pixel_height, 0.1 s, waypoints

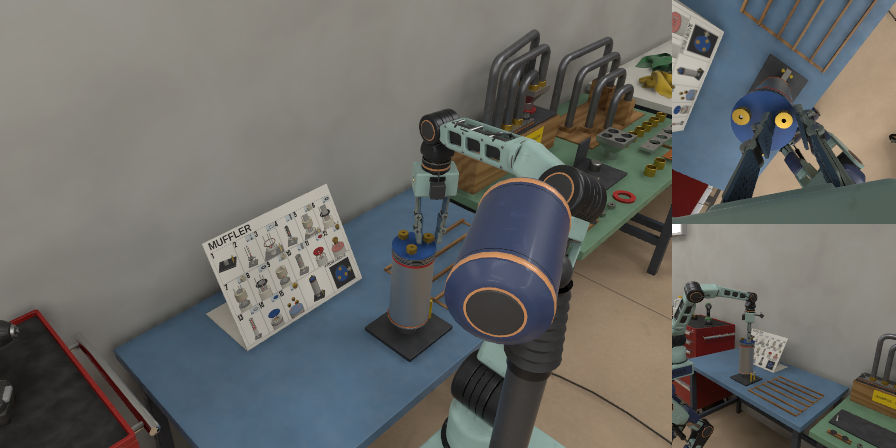R 219 832 1170, 0 100 1, 100 0 3, 33. Base. Camera 1144, 0 57 82, 100 0 0

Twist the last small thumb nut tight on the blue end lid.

R428233313500501500480 B500500500
